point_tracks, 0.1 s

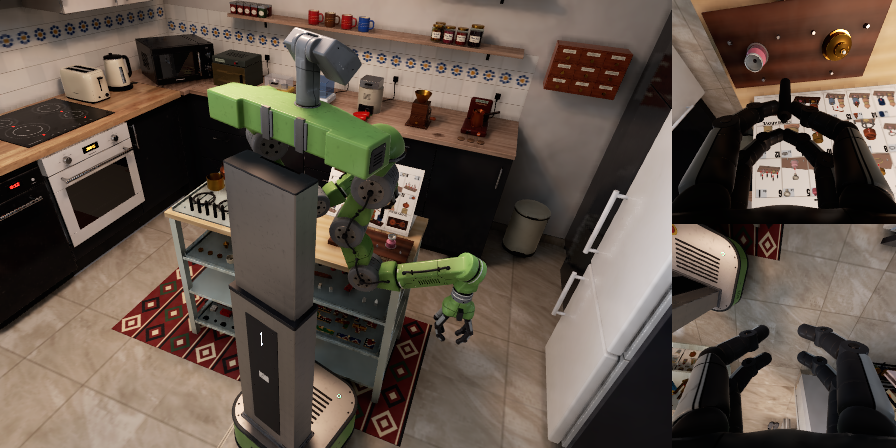R 357 346 1315, -8 87 49, 98 15 -12, 31, tips 18 -24 147, 18 23 146, -18 24 147, -18 -24 146. L 200 -87 1707, 7 63 77, -87 -33 36, 8, tips 18 12 145, 18 -12 146, -18 -5 145, -18 4 145. Base. Camera 1109, 6 -82 -58
0: (457.9, 304.0, 1.256)
1: (441.2, 332.1, 1.318)
2: (457.7, 335.2, 1.312)
3: (0.018, -0.024, 0.147)
4: (0.018, 0.023, 0.146)
5: (-0.018, 0.024, 0.147)
6: (-0.018, -0.024, 0.146)
10: (384.9, 180.4, 1.614)
11: (381.2, 200.4, 1.712)
12: (387.5, 202.5, 1.702)
13: (0.018, 0.012, 0.145)
14: (0.018, -0.012, 0.146)
15: (-0.018, -0.005, 0.145)
16: (-0.018, 0.004, 0.145)
base: (0.000, 0.000, 0.000)

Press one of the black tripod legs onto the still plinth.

0: (457.9, 303.9, 1.256)
1: (441.1, 332.1, 1.318)
2: (457.6, 335.1, 1.312)
3: (0.018, -0.023, 0.147)
10: (395.4, 190.3, 1.597)
11: (394.1, 210.6, 1.691)
12: (398.2, 212.5, 1.682)
13: (0.018, -0.016, 0.128)
14: (0.018, 0.028, 0.119)
15: (-0.018, 0.032, 0.117)
16: (-0.018, -0.032, 0.117)
